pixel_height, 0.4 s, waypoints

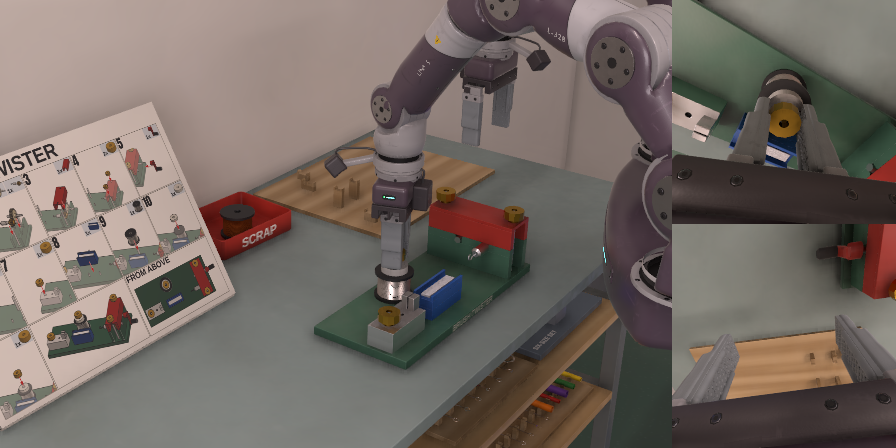R 249 617 1680, 0 100 0, -55 0 -83, 94. L 94 709 1411, 0 100 0, 29 0 96, 29. Base. Camera 790, 1 43 90, 100 -2 0

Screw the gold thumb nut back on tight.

R485127173 L394252082500500500516 B500500500
